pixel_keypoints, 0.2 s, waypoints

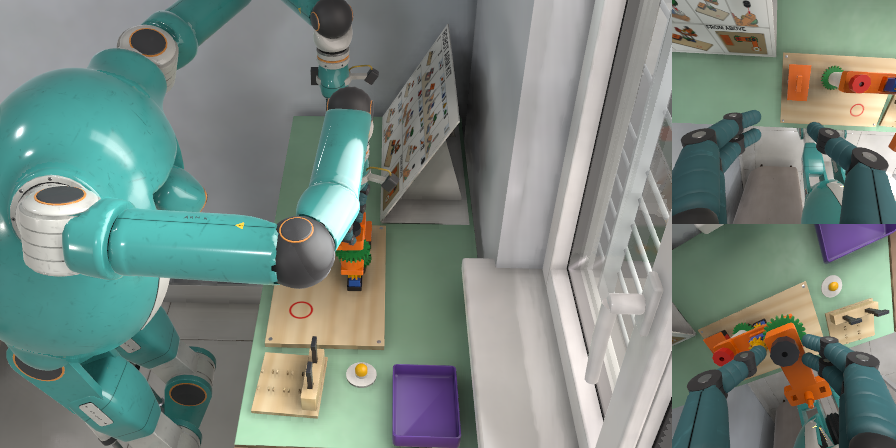R 27 3 1371, 2 76 65, -39 60 -70, 39, tips 0 -28 145, 12 27 147, -12 28 147. L -2 -184 1538, 2 76 65, -6 65 -76, 50, tips 0 34 145, 12 -33 146, -12 -33 146. Base. Camera 1114, -3 -76 -65

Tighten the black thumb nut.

R514418500521485502508518499t500499500i500500500m500500500 L497276500497374498499342501t500501500m500500500 B500500500
